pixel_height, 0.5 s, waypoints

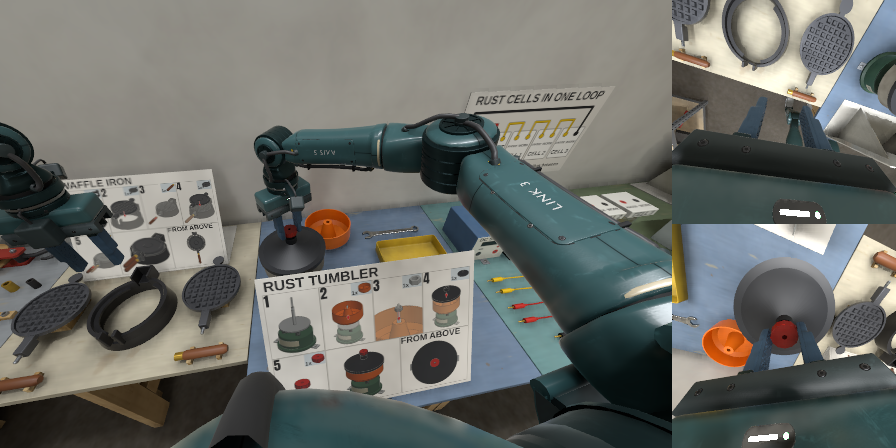R -111 392 430, 0 100 0, -75 0 -66, 35. L -419 326 279, 0 100 1, 96 0 27, 46. Base. Head -16 41. Camera 615, 0 66 76, 100 0 0

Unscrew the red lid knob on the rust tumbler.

R289229223500518500508 L097259289 B500500500 E500500
